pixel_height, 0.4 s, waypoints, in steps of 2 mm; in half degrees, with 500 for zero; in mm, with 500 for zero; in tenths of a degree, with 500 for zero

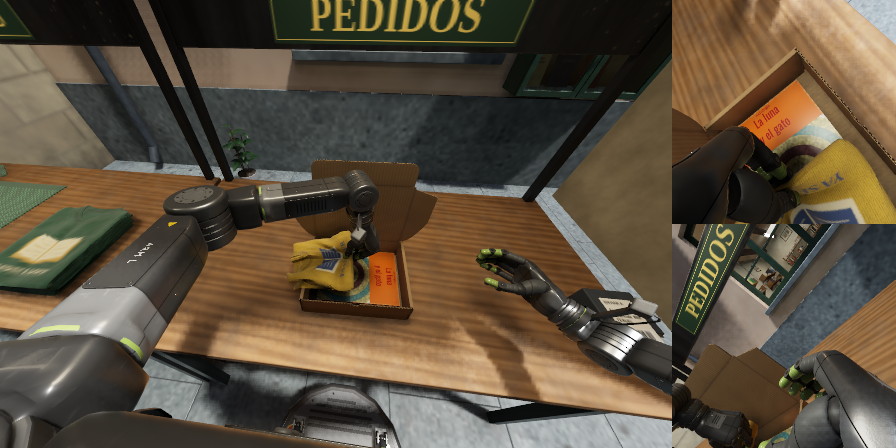R 342 430 279, -96 0 29, 29 0 96, 60, tips 15 9 125, 21 85 126, 4 84 125, -13 85 121, -27 87 109. L 41 518 374, -50 87 4, -86 -50 7, 0, tips 16 -36 125, 22 -51 126, 4 -50 125, -13 -47 122, -27 -49 109. Base. Camera 1463, 0 72 70, 100 0 0

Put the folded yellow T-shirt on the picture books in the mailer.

R488267516500500500501t500500500m500499500l500500500 L369263456500500498500t501475490i497514494m500505497r500500500l500500500 B500500500
